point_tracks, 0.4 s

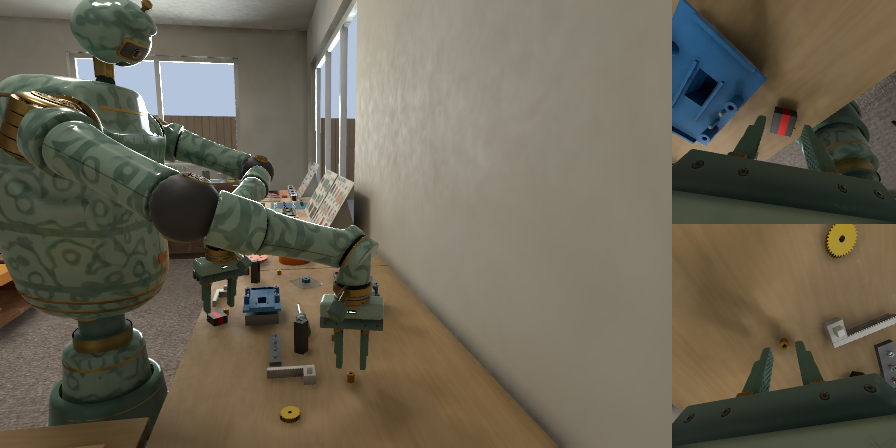R 28 252 750, -1 98 20, -100 -3 9, 32. L -282 194 983, -9 95 29, -75 12 -65, 50. Base. Camera 1216, 1 -98 -20
0: (351.3, 298.5, 0.726)
1: (364.4, 360.7, 0.748)
2: (336.1, 359.0, 0.753)
10: (218.7, 257.1, 0.948)
11: (204.3, 306.9, 0.960)
12: (231.4, 299.7, 1.005)
base: (0.000, 0.000, 0.000)

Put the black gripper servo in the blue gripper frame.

10: (217.8, 263.9, 0.954)
11: (203.5, 313.4, 0.966)
12: (230.5, 305.9, 1.011)
